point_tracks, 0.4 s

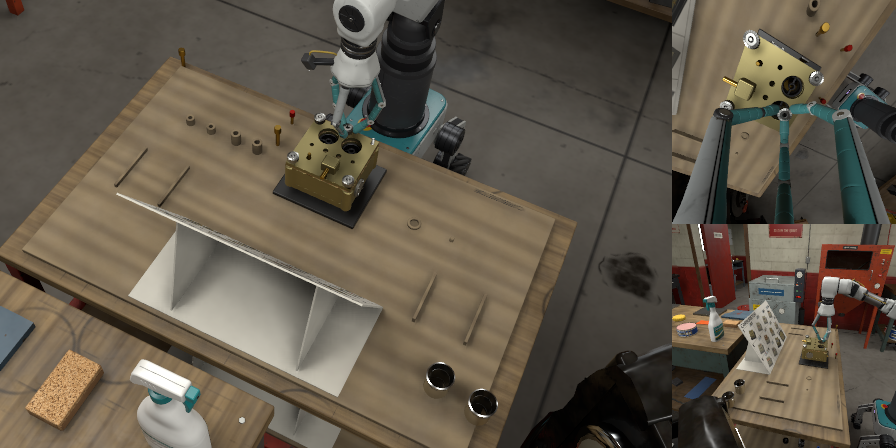R 22 -182 1450, -7 56 83, 47 -71 52, 17, tips 0 -14 199, 13 9 200, -12 8 200. Base. Camera 1250, 7 -56 -83
0: (352.4, 82.2, 1.351)
1: (342.3, 133.4, 1.441)
2: (351.1, 120.9, 1.460)
3: (0.000, -0.014, 0.199)
4: (0.013, 0.009, 0.200)
5: (-0.012, 0.008, 0.200)
base: (0.000, 0.000, 0.000)

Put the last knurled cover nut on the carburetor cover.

0: (380.5, 86.1, 1.357)
1: (374.4, 134.9, 1.451)
2: (372.7, 126.4, 1.463)
3: (0.000, -0.002, 0.196)
4: (-0.004, -0.001, 0.193)
5: (0.006, -0.002, 0.192)
